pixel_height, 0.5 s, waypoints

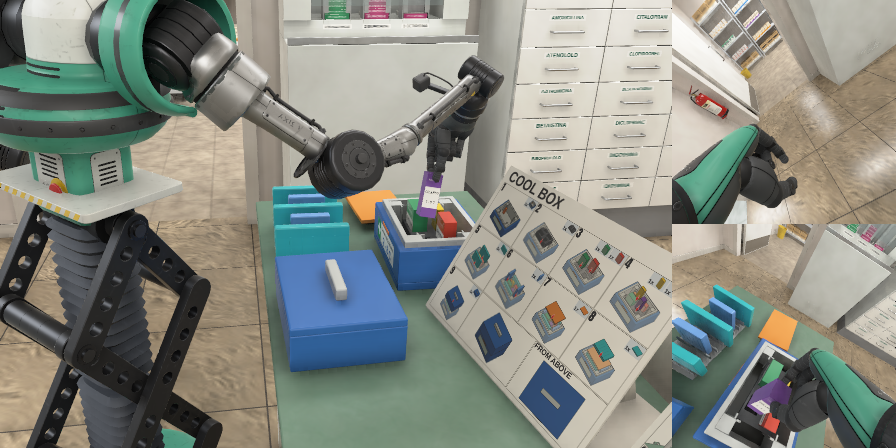R 200 425 1187, -15 97 -19, -14 17 97, 14, tips 16 27 124, 15 67 125, 7 45 63, -10 43 56, -22 42 51. L -621 458 1645, 0 100 0, 17 0 -99, 11, tips 16 -28 124, 15 -66 126, 6 -43 74, -10 -40 66, -21 -40 60. Base. Camera 630, 0 41 91, 100 -1 0

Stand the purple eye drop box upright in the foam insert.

R432192163500500500487t502530489i505472489m500500500r500499500l500500500 L101123172500500500499t500500500i500500500m500500500r500500500l500500500 B500500500
